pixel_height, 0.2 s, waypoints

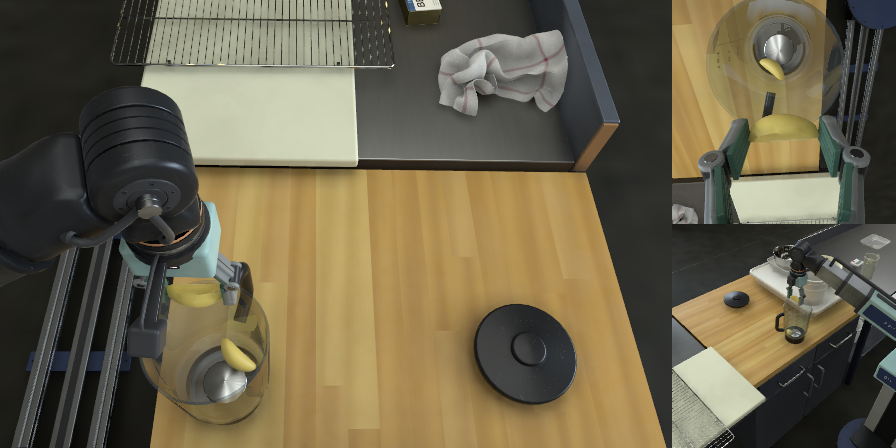R -120 540 234, -1 100 1, -100 -1 1, 60. Base. Camera 792, 4 86 50, 100 -5 0

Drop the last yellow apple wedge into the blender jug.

R196326231499500500488
